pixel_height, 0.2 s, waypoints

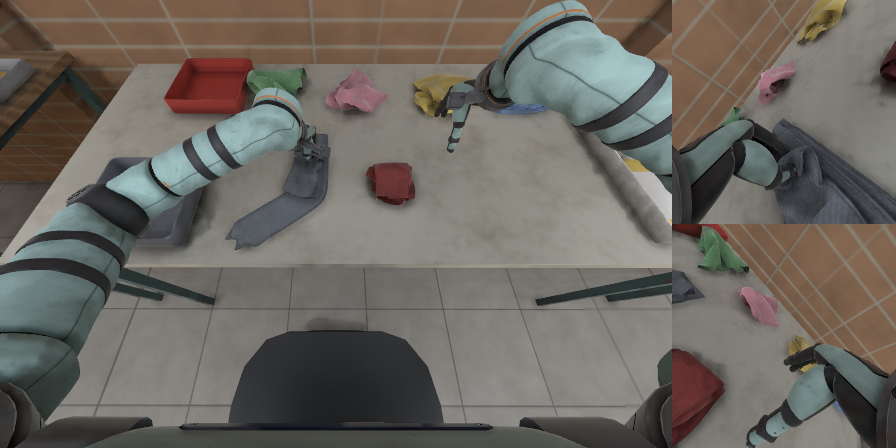R 219 315 375, 0 100 0, 0 0 100, 81, tips 13 -10 103, 18 89 104, 3 90 105. L -65 419 399, 0 100 0, -17 0 -98, 0, tips 12 -36 103, 18 -48 105, 3 -48 104. Base. Head 0 49. Camera 446, 0 89 46, 100 0 0

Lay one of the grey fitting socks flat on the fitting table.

R445128131t500500500i500500500m500500500 L309155028500500500500t501499499i499502499m500499500 B500500500
